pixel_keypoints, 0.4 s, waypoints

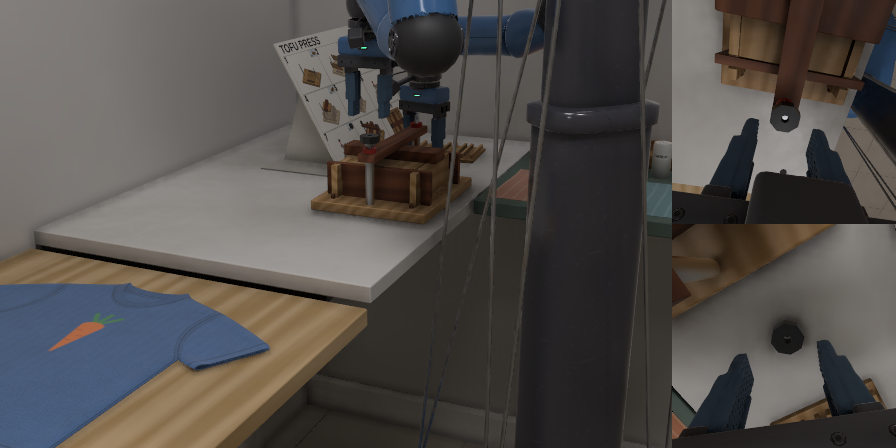R 182 -162 1901, 2 95 31, -73 -20 65, 58. L 56 -197 1579, 1 95 31, 90 13 -42, 46. Base. Camera 506, -1 -95 -32

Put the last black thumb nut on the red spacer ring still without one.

R584318504593410500573398508 L533222500550330500515326500 B500500500
